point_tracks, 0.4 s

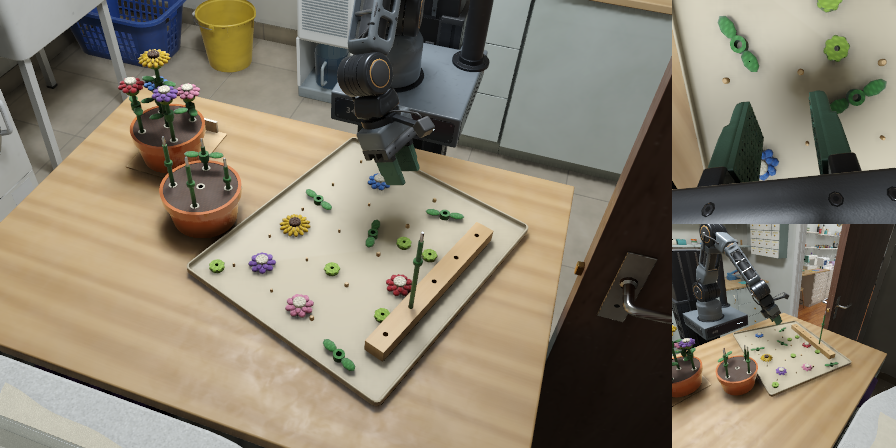R 117 -94 1198, 37 82 43, -59 56 -58, 38. Base. Camera 898, 2 -70 -71
0: (377.8, 110.5, 1.146)
1: (408.9, 162.2, 1.214)
2: (391.7, 178.9, 1.181)
base: (0.000, 0.000, 0.000)

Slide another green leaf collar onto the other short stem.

0: (418.0, 136.1, 1.161)
1: (447.3, 180.2, 1.239)
2: (438.1, 199.8, 1.201)
